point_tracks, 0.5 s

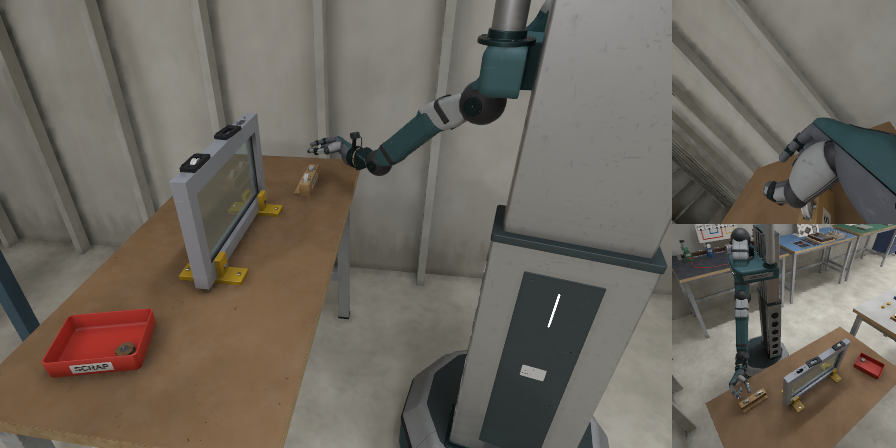R -71 -240 1344, -99 4 14, 10 -54 84, 20, tips 15 22 124, 15 71 125, 6 44 74. Base. Camera 1343, -2 -85 -53
0: (350.4, 143.6, 1.327)
1: (311.3, 148.9, 1.327)
2: (313.1, 143.9, 1.361)
3: (0.015, 0.022, 0.124)
4: (0.015, 0.071, 0.125)
5: (0.006, 0.044, 0.074)
base: (0.000, 0.000, 0.000)

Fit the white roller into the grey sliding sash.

0: (350.6, 147.3, 1.334)
1: (311.7, 152.3, 1.334)
2: (313.5, 147.3, 1.368)
